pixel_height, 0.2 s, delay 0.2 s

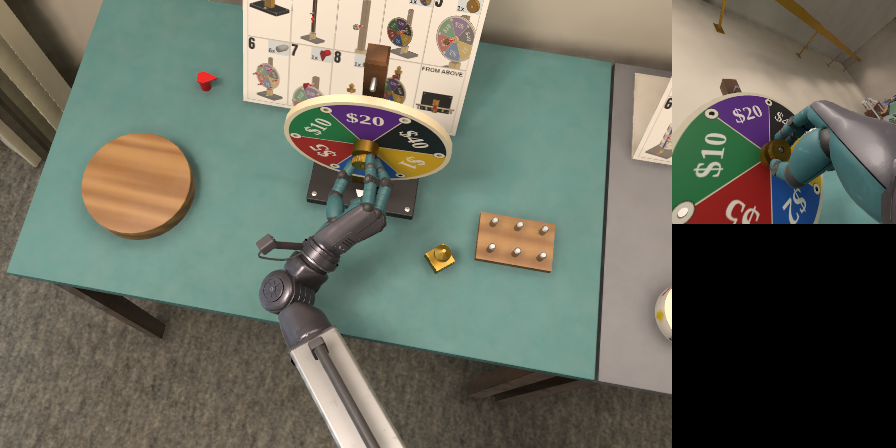R 39 901 397, 17 0 99, 81 -56 -14, 25, tips 13 26 122, 25 66 123, 6 66 123, -8 28 66, -17 31 57. Base. Camera 1131, 0 95 32, 100 0 0

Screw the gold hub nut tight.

R362165231519500601485t505528489i497487496m500486495r500500497l500500501 B500500500
